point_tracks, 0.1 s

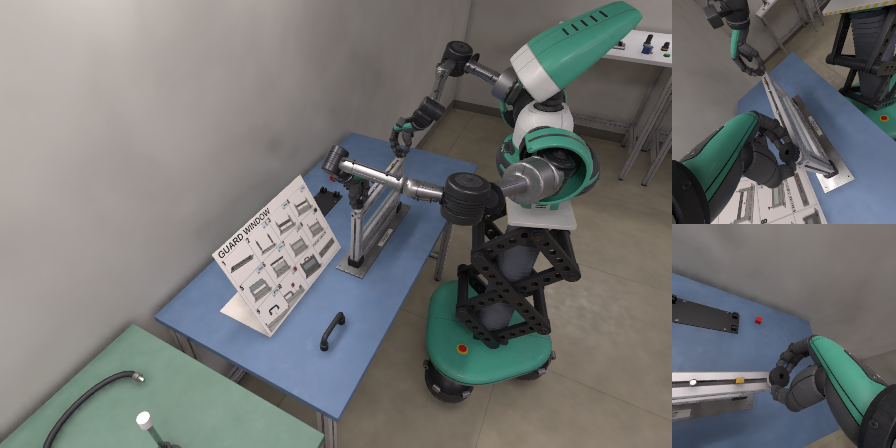R 226 -255 1457, 2 76 65, -52 -55 65, 26, tips 16 27 124, 24 68 125, 6 67 124, -10 43 56, -22 42 51. L 64 -66 1239, 1 75 66, -49 58 -66, 25, tips 15 -27 124, 24 -68 125, 6 -67 124, -10 -43 56, -22 -42 51. Base. Camera 1791, -1 -76 -65
0: (402.8, 118.3, 1.379)
1: (403.8, 152.8, 1.442)
2: (395.7, 147.1, 1.472)
3: (0.016, 0.027, 0.124)
4: (0.024, 0.068, 0.125)
5: (0.006, 0.067, 0.124)
6: (-0.010, 0.043, 0.056)
7: (-0.022, 0.042, 0.051)
10: (357.5, 166.6, 1.161)
11: (352.9, 204.8, 1.225)
12: (359.9, 196.6, 1.254)
13: (0.015, -0.027, 0.124)
14: (0.024, -0.068, 0.125)
15: (0.006, -0.067, 0.124)
16: (-0.010, -0.043, 0.056)
17: (-0.022, -0.042, 0.051)
base: (0.000, 0.000, 0.000)

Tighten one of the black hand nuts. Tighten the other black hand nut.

0: (402.7, 118.6, 1.380)
1: (402.4, 152.2, 1.448)
2: (396.8, 148.3, 1.468)
3: (0.016, 0.034, 0.122)
4: (0.023, 0.064, 0.124)
5: (0.006, 0.064, 0.123)
10: (357.3, 167.2, 1.161)
11: (354.0, 204.0, 1.230)
12: (358.6, 198.4, 1.250)
13: (0.015, -0.034, 0.122)
14: (0.023, -0.064, 0.124)
15: (0.006, -0.064, 0.123)
16: (-0.011, -0.042, 0.056)
17: (-0.021, -0.042, 0.051)
